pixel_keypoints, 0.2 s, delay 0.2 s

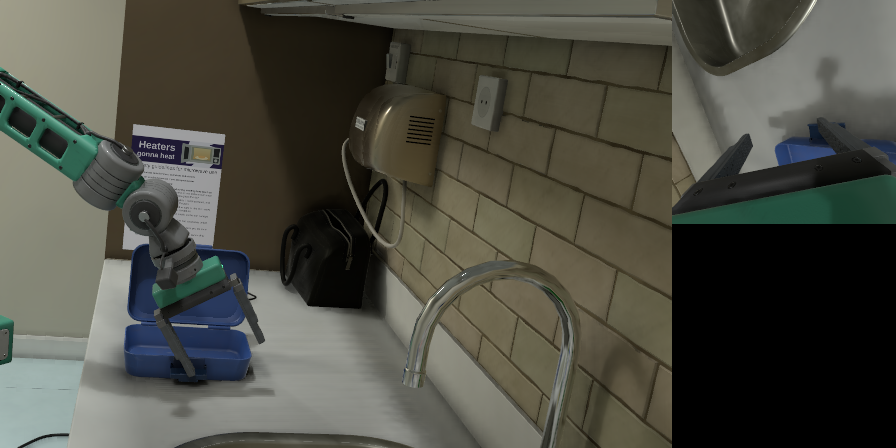R -179 203 1321, 38 87 30, -90 42 -9, 110. Camera 575, 14 -97 -22

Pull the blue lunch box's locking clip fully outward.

R357581499427649499350704499
